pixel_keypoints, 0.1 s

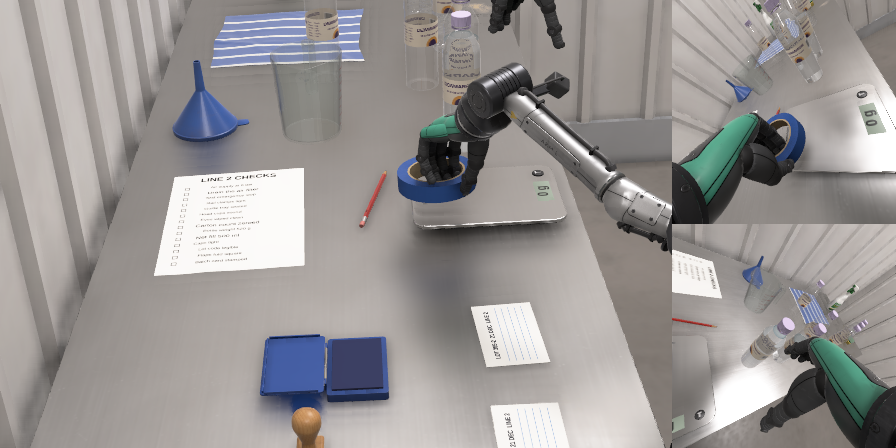R 289 -290 1699, 7 86 50, -70 -32 64, 96, tips 15 -12 123, 21 106 124, 4 106 125, -13 107 122, -28 104 102. L 175 -60 1569, 3 82 57, 43 50 -75, 9, tips 14 -35 124, 16 -60 125, 3 -58 125, -13 -63 121, -28 -55 109. Camera 827, -7 -86 -50

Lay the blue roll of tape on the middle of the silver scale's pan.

R689118500 L646318516645434518640423514t500471486i504522491m502511494r500503499l500500500
